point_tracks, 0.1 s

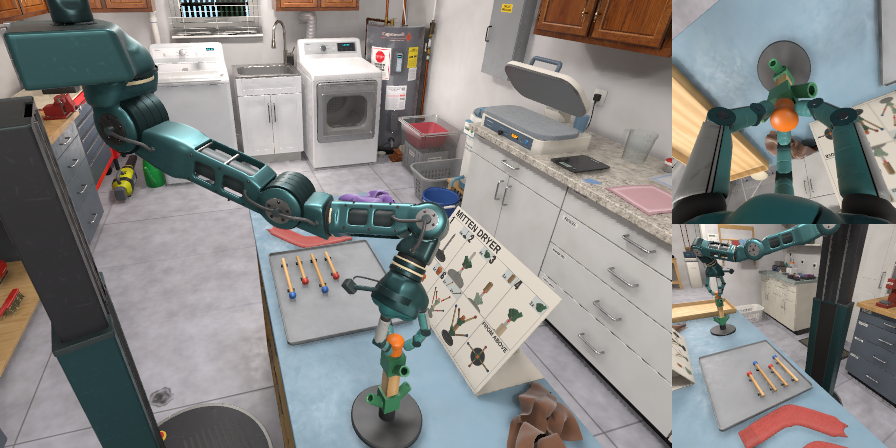R 113 223 773, 0 86 52, 66 -39 64, 29, tips 0 -23 152, 20 12 152, -20 11 153. Base. Camera 834, 1 -85 -52
0: (399.4, 291.9, 0.711)
1: (386.6, 347.8, 0.757)
2: (401.4, 333.1, 0.789)
3: (0.000, -0.023, 0.152)
4: (0.020, 0.012, 0.152)
5: (-0.020, 0.011, 0.153)
base: (0.000, 0.000, 0.000)

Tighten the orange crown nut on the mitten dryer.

0: (399.5, 292.1, 0.711)
1: (385.8, 348.8, 0.756)
2: (402.2, 332.4, 0.791)
3: (0.000, -0.026, 0.152)
4: (0.023, 0.013, 0.153)
5: (-0.023, 0.013, 0.153)
base: (0.000, 0.000, -0.001)
